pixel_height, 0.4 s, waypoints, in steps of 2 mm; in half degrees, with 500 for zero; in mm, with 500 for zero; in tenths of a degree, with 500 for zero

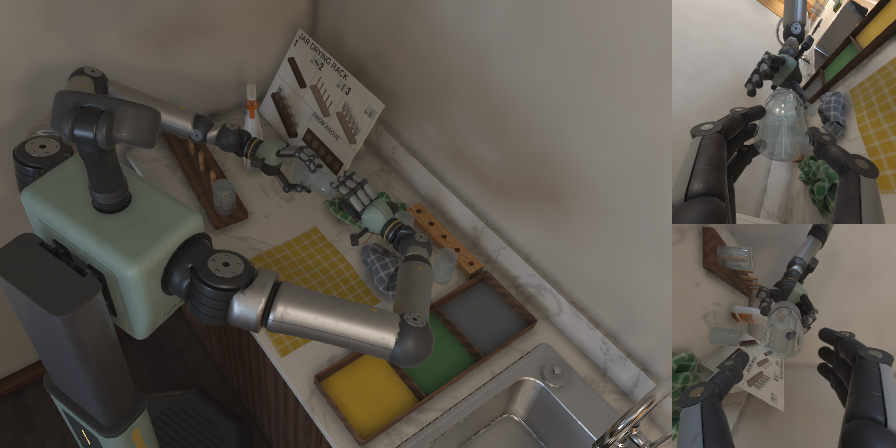R 108 1179 1093, -71 1 70, -13 -98 -12, 80, tips 0 -50 145, 23 47 147, 0 48 147, -23 48 147. L 23 1182 1148, 89 9 -44, -26 90 -35, 53, tips 0 34 145, 23 -29 146, 0 -36 146, -23 -27 147. Base. Camera 2320, 6 76 64, 100 -8 0

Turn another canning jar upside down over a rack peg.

R337184566479495461500t500500500i500500500m500500500r500500500 L294170569517486548485t500487497i500508498m500507499r500507499 B500500500
